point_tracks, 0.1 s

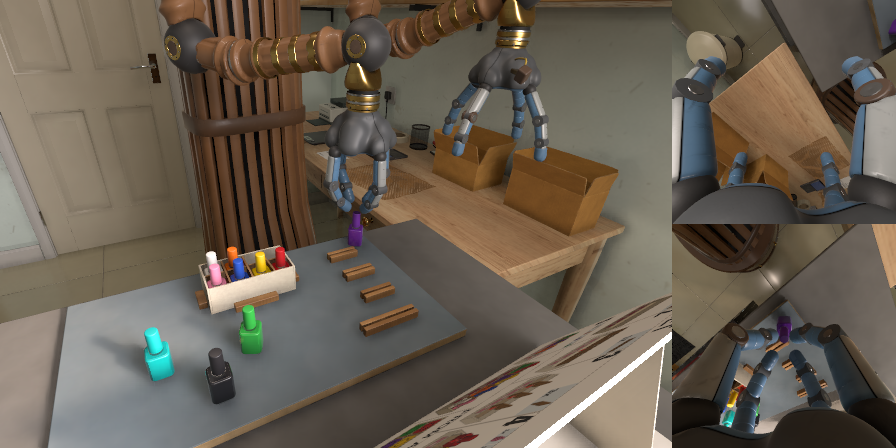R 43 -48 759, -3 88 48, 56 41 -72, 30, tips 0 -25 179, 25 0 179, 0 25 179, -25 0 179. L 330 -181 807, -3 88 48, -79 28 -55, 195, tips 0 110 179, 110 0 179, 0 -110 179, -110 0 179. Camera 445, 2 -87 -49
0: (359.6, 140.8, 0.701)
1: (348.7, 194.7, 0.777)
2: (363.8, 203.8, 0.741)
3: (0.000, -0.025, 0.179)
4: (0.025, 0.000, 0.179)
5: (0.000, 0.025, 0.179)
6: (-0.025, 0.000, 0.179)
10: (502.2, 79.1, 0.749)
11: (458.1, 146.8, 0.748)
12: (515.4, 131.2, 0.866)
13: (0.000, 0.110, 0.179)
14: (0.110, 0.000, 0.179)
15: (0.000, -0.110, 0.179)
16: (-0.110, 0.000, 0.179)

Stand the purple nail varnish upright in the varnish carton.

0: (359.3, 143.4, 0.704)
1: (348.5, 196.9, 0.780)
2: (363.6, 206.1, 0.744)
6: (-0.026, 0.000, 0.179)
10: (502.3, 79.1, 0.749)
11: (458.1, 146.9, 0.748)
12: (515.4, 131.2, 0.866)
